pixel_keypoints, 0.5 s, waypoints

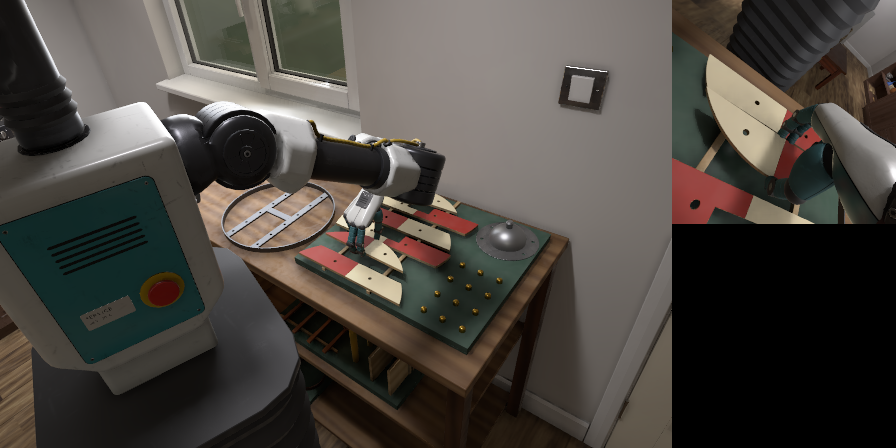R 81 49 1154, 11 79 61, -67 51 -55, 50, tips 15 14 124, 24 80 125, 6 80 125, -10 42 56, -22 41 51. Base. Camera 814, -11 -79 -60

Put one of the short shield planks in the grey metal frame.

R510457502525509493506521511t501518497i499491499m500492498r500500500l501499501 B500500500
